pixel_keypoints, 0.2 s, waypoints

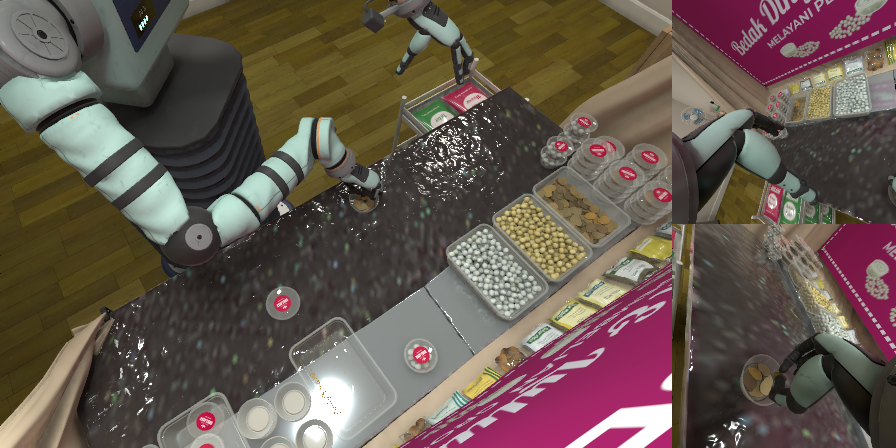R 62 -62 885, 0 48 88, 96 23 -13, 1, tips 14 29 91, 16 47 92, 6 37 55. L 155 -248 654, 0 47 88, -98 -16 9, 81, tips 13 10 103, 18 -89 104, 3 -89 105. Camera 775, 0 -48 -88

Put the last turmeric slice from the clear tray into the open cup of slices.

R530413511523459509529462510t502504498i501497498m500499501 L611169500562268500623280500
